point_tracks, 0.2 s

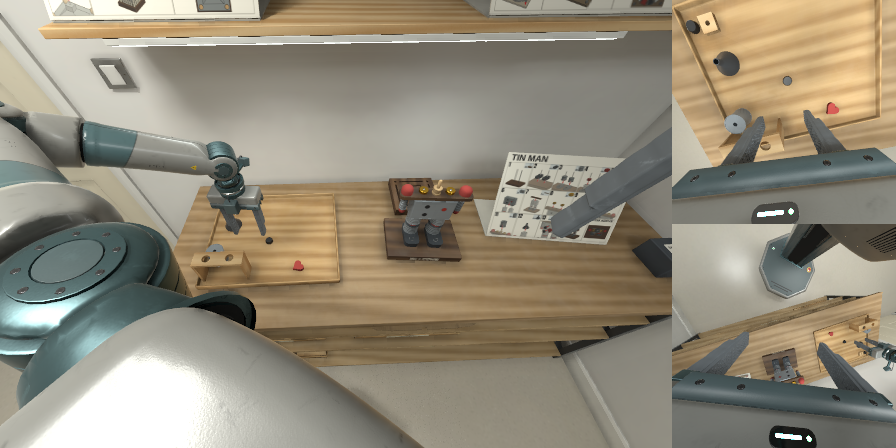R 298 25 263, -18 55 82, -92 -39 7, 128. L -264 18 807, 0 63 78, 100 4 -4, 72. Base. Head 36 51. Camera 1581, 0 -63 -78
0: (843.6, 158.0, 0.165)
1: (708.3, 278.7, 0.258)
2: (560.9, 219.1, 0.268)
10: (237.2, 201.9, 0.714)
11: (263.6, 229.6, 0.805)
12: (233.9, 228.4, 0.809)
base: (0.000, 0.000, 0.000)
head: (0.634, 0.888)

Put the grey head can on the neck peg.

0: (843.8, 158.0, 0.165)
1: (708.5, 278.8, 0.258)
2: (560.9, 219.2, 0.268)
10: (212.8, 210.4, 0.720)
11: (241.7, 236.9, 0.812)
12: (212.2, 235.7, 0.815)
